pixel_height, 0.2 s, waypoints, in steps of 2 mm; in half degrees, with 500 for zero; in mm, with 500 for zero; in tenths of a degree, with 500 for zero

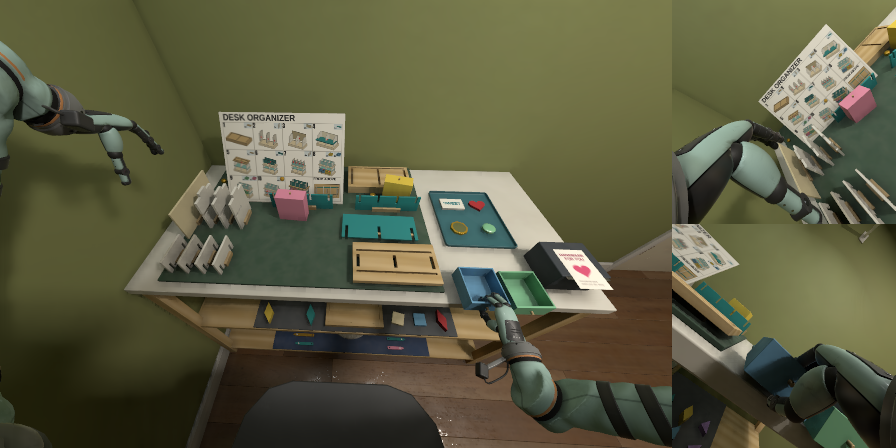R 372 570 223, 2 72 69, 15 -69 71, 9, tips 12 27 103, 17 48 104, 4 49 103. L -370 243 369, 0 100 0, -4 0 -100, 81, tips 13 10 103, 18 -89 104, 3 -89 105. Base. Camera 1385, 0 75 66, 100 0 0

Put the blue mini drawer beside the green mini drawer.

R481306406500500497492t501509498i500498500m500498499 L141163571 B500500500
